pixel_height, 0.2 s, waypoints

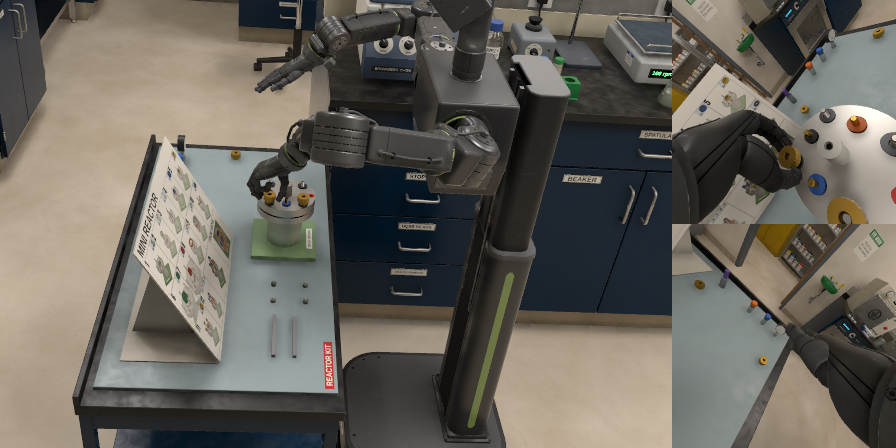R -41 937 1904, 0 100 1, -100 0 -5, 25, tips 46 87 62, 23 120 82, 4 128 87, -15 122 82, -33 103 72. L -67 979 1492, 1 100 0, 96 -1 -27, 31, tips 13 -18 104, 20 -61 105, 6 -61 105, -8 -34 55, -18 -33 50. Base. Camera 1146, 5 57 82, 100 -8 0

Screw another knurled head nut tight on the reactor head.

R290096209500500500499t500500500i500500500m500500499r500500500l500499500 L269194169500429501500t500500500i500500500m500501500r500500500l501500501 B500500500
